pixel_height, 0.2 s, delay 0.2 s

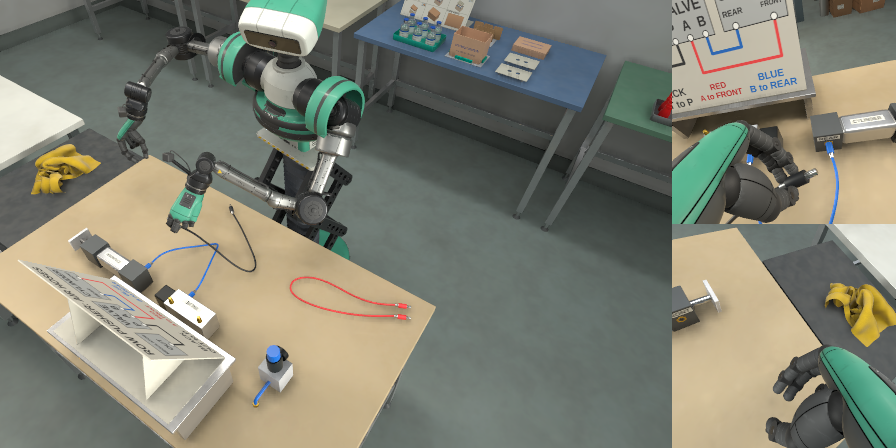R -629 979 1163, 33 90 -27, -94 34 -1, 25, tips 15 27 124, 24 67 125, 6 67 125, -10 40 66, -22 40 59. L -434 990 873, -33 93 16, 26 -8 96, 8, tips 14 -35 125, 25 -58 125, 7 -58 125, -10 -43 56, -22 -42 50. Base. Camera 1184, 3 74 67, 100 -4 0

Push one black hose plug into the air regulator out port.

R139156205500500500499t500500500i500500500m500501501r500500500l501500499 L178222198501499500492t503482494i497510497m499508496r500500500l500500500 B500500500
